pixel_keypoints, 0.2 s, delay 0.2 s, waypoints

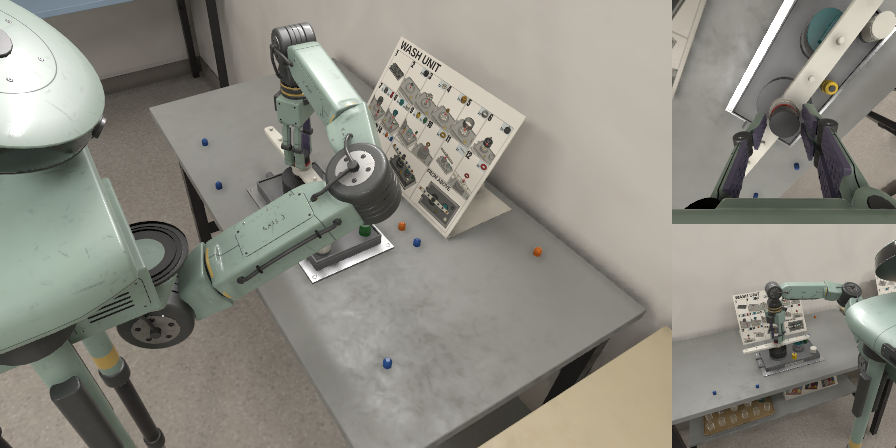R -76 -156 1144, 1 72 69, -43 63 -65, 45. Base. Camera 824, 0 -72 -69

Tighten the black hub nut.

R461319499466379501463405497 B500500500
